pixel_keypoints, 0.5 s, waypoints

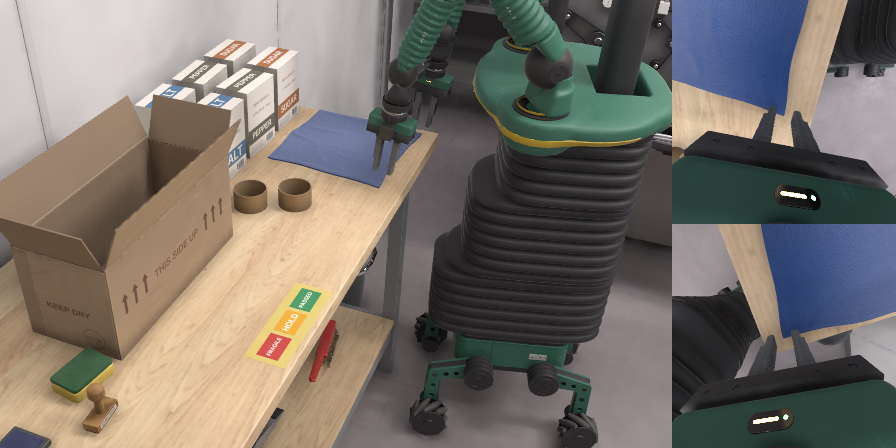R 240 -290 2169, -13 79 60, -90 -35 26, 28. L 119 -143 1948, -13 79 60, 90 35 -26, 27. Base. Camera 1038, 2 -82 -57

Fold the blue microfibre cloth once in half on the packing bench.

R588305511588365511572357511 L550374512
